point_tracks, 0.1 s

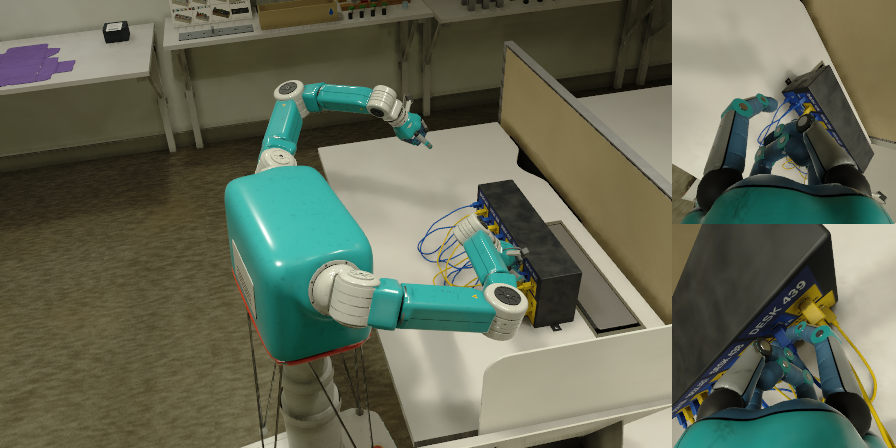R 477 130 1794, 68 52 51, -71 64 29, 0, tips 0 18 95, 12 0 121, 0 -16 67, -11 0 121. L 264 -240 2024, 65 45 61, 67 -72 -17, 0, tips 0 -18 96, 19 0 123, 0 16 67, -18 0 123. Base. Camera 2014, -7 -81 -58
0: (491.9, 249.8, 1.732)
1: (521.0, 270.6, 1.791)
2: (514.9, 275.3, 1.797)
3: (0.000, 0.018, 0.095)
4: (0.012, 0.000, 0.121)
5: (0.000, -0.016, 0.067)
6: (-0.011, 0.000, 0.121)
10: (400.6, 119.3, 1.951)
11: (427.1, 139.0, 2.022)
12: (422.4, 144.1, 2.026)
13: (0.000, -0.018, 0.096)
14: (0.019, 0.000, 0.123)
15: (0.000, 0.016, 0.067)
16: (-0.018, 0.000, 0.123)
base: (0.000, 0.000, 0.000)

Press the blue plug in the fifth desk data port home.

0: (492.2, 249.3, 1.732)
1: (521.3, 270.0, 1.790)
2: (515.2, 274.8, 1.796)
3: (0.000, 0.024, 0.085)
4: (-0.002, 0.000, 0.113)
5: (0.000, -0.016, 0.076)
6: (0.002, 0.000, 0.113)
10: (400.5, 119.2, 1.951)
11: (427.0, 138.9, 2.022)
12: (422.3, 144.0, 2.026)
13: (0.000, -0.023, 0.085)
14: (0.018, 0.000, 0.122)
15: (0.000, 0.016, 0.075)
